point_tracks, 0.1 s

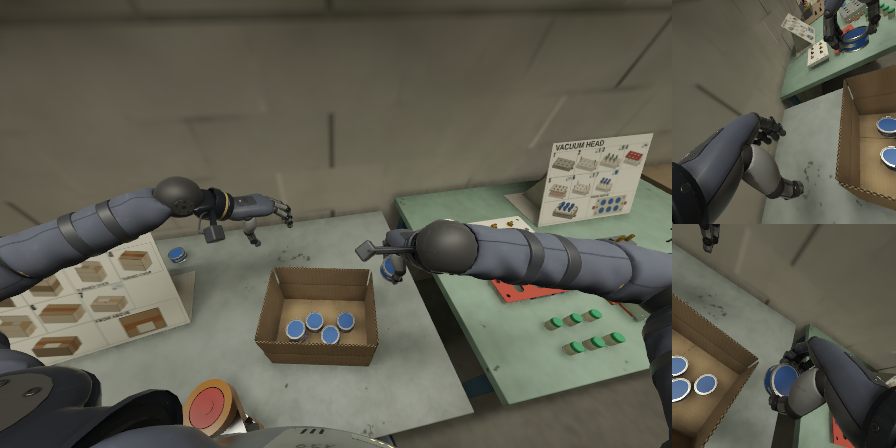R 126 98 513, 0 72 70, -4 -70 72, 48, tips 15 17 124, 21 79 125, 4 80 126, -13 73 122, -27 75 109. L -160 21 580, 14 60 79, -80 54 -27, 75, tips 15 -2 124, 21 -92 125, 4 -92 125, -13 -92 122, -27 -92 108. Base. Head 9 47. Camera 1496, 0 -68 -73
0: (401.8, 229.2, 0.429)
1: (394.3, 279.6, 0.489)
2: (387.8, 254.5, 0.537)
3: (0.015, 0.017, 0.124)
4: (0.021, 0.079, 0.125)
5: (0.004, 0.080, 0.126)
6: (-0.013, 0.073, 0.122)
7: (-0.027, 0.075, 0.109)
10: (252.1, 199.3, 0.485)
11: (255.4, 241.9, 0.567)
12: (288.0, 221.3, 0.593)
13: (0.015, -0.002, 0.124)
14: (0.021, -0.092, 0.125)
15: (0.004, -0.092, 0.125)
16: (-0.013, -0.092, 0.122)
17: (-0.027, -0.092, 0.108)
base: (0.000, 0.000, 0.000)
head: (0.158, 0.820)

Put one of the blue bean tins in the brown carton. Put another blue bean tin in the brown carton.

0: (379.0, 236.7, 0.422)
1: (373.9, 286.3, 0.481)
2: (370.4, 266.5, 0.521)
3: (0.016, 0.045, 0.117)
4: (0.020, 0.061, 0.122)
5: (0.005, 0.069, 0.123)
10: (251.9, 199.3, 0.485)
11: (255.3, 242.0, 0.567)
12: (288.0, 221.3, 0.593)
15: (0.004, -0.093, 0.125)
16: (-0.013, -0.093, 0.122)
17: (-0.028, -0.094, 0.107)
